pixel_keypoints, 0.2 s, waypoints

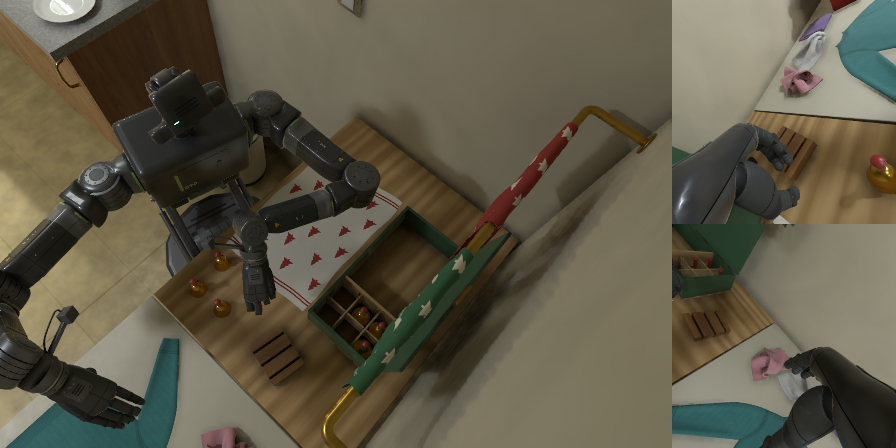R -447 336 905, -7 41 91, 90 42 -13, 96, tips 15 -12 123, 21 106 124, 4 106 125, -13 107 122, -28 104 102. L -209 192 1163, -6 46 88, -15 -88 45, 26, tips 15 -26 125, 23 -68 125, 6 -68 125, -10 -40 66, -21 -39 59. Base. Camera 2052, 7 -41 -91

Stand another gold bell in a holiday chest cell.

R253739500t500500500i500500500m500500500r500500500l500500500 L381582500389591501388622498t500501500i500500500m500499500l500500500 B500500500
